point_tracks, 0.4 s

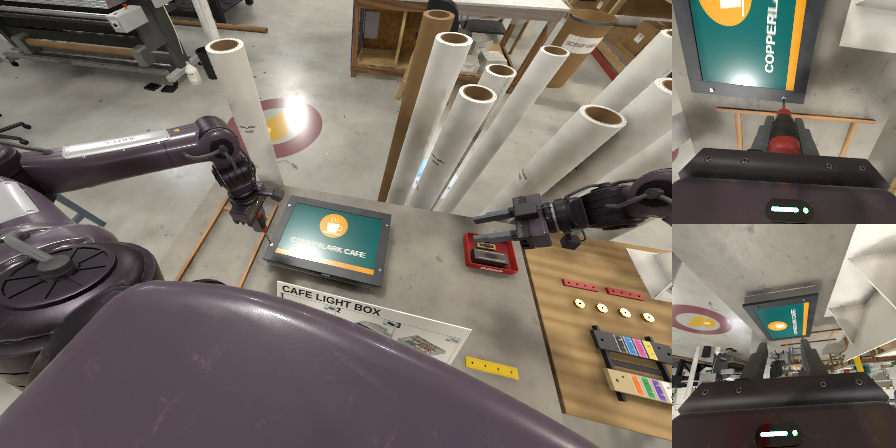R 351 12 546, -67 20 71, -31 80 -52, 47. L -226 -3 665, -1 53 85, -22 82 -52, 29. Base. Head 23 57. Camera 1642, 0 -54 -84
0: (544.9, 217.5, 0.460)
1: (478.7, 217.3, 0.563)
2: (479.1, 239.4, 0.529)
10: (245.6, 196.3, 0.563)
11: (255.6, 228.9, 0.652)
12: (262.2, 215.3, 0.678)
base: (0.000, 0.000, 0.000)
head: (0.399, 0.999)

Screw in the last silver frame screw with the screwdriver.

0: (544.8, 217.4, 0.460)
1: (478.6, 217.3, 0.563)
2: (479.1, 239.4, 0.529)
10: (245.8, 196.3, 0.564)
11: (257.7, 224.7, 0.661)
12: (261.2, 219.2, 0.671)
